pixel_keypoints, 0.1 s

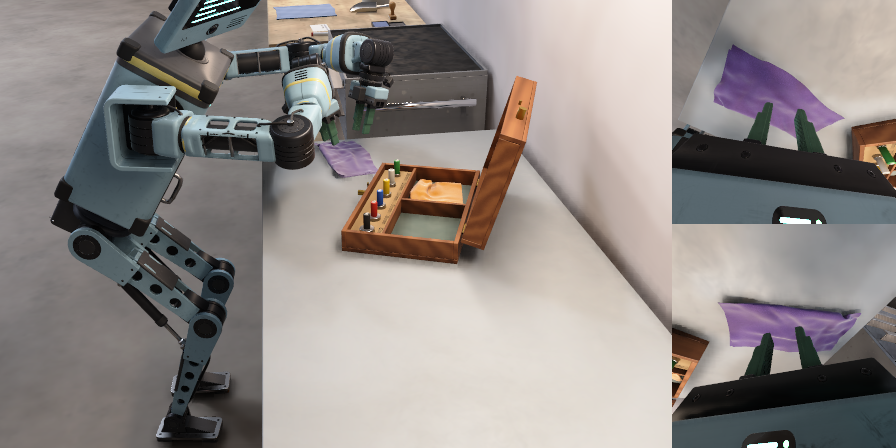R -16 -232 1978, 26 77 58, -59 -35 72, 32. L 70 -267 2039, -19 94 30, 60 35 -72, 32. Base. Camera 794, -4 -88 -47

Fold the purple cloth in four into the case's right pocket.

R481314508499375506490368507 L535297496530364497520356499 B500500500
